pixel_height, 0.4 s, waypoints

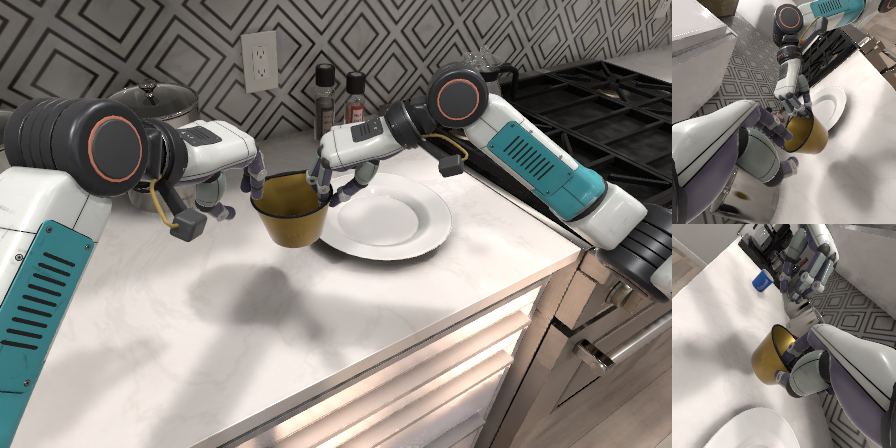R 5 373 537, -26 95 15, -96 -24 -16, 0, tips 15 45 121, 23 59 122, 5 57 122, -8 29 64, -17 31 56. L -105 313 446, 4 92 39, -57 34 -75, 25, tips 15 -28 121, 24 -67 123, 6 -67 123, -8 -31 78, -18 -32 70. Camera 520, 2 61 79, 100 -3 0

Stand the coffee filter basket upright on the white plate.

R330198147500500500500t501516492i499493498m500490494r500500499l500500501 L194217216500500500501t500501500i500500500m500500500r500500499l500500501
